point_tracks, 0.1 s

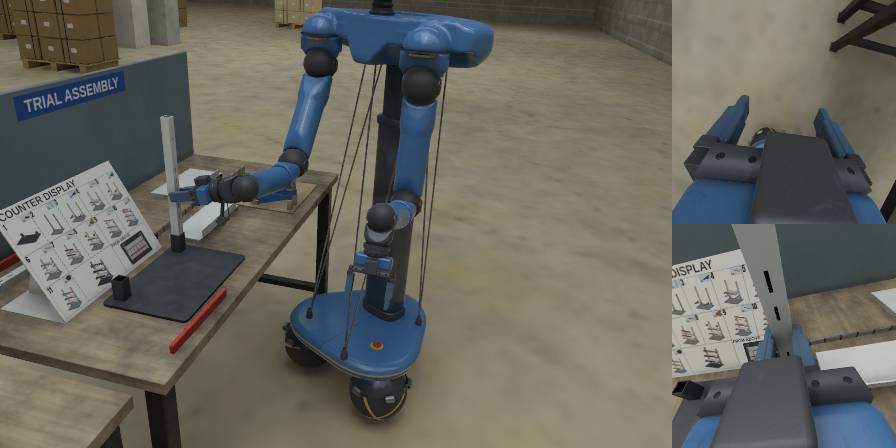R -462 -85 1560, -95 6 31, 26 -40 88, 25. L 81 202 1410, -17 98 10, -96 -18 20, 94. Base. Camera 1537, 4 -90 -42
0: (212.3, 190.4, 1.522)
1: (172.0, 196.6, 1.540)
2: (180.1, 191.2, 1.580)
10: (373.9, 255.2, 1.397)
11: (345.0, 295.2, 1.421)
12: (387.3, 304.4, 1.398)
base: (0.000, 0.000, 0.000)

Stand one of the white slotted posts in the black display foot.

0: (212.8, 194.5, 1.529)
1: (175.0, 199.1, 1.558)
2: (178.6, 196.6, 1.575)
10: (374.0, 255.1, 1.397)
11: (345.1, 295.1, 1.421)
12: (387.4, 304.3, 1.399)
